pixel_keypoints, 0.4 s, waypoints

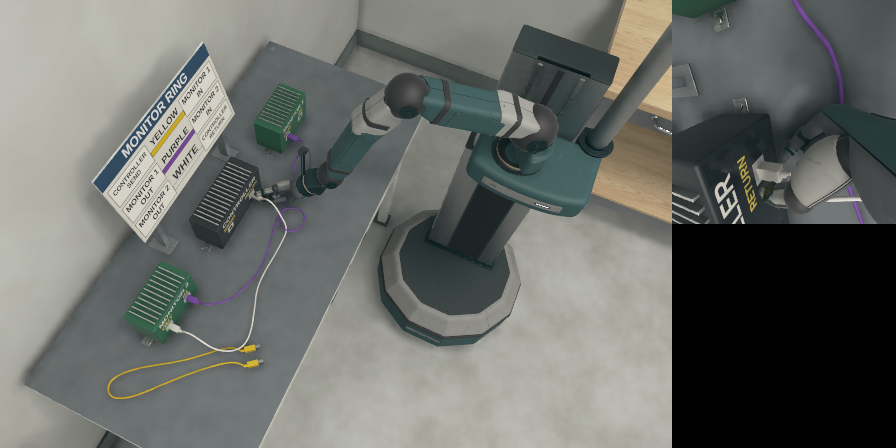R -217 -80 1618, -98 19 -3, 2 26 96, 16, tips 16 25 124, 15 69 125, 6 43 70. Base. Camera 1454, 3 -46 -89

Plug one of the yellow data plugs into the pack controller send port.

R466444500424453503426458498t499500501i500499500m500500504 B500500500
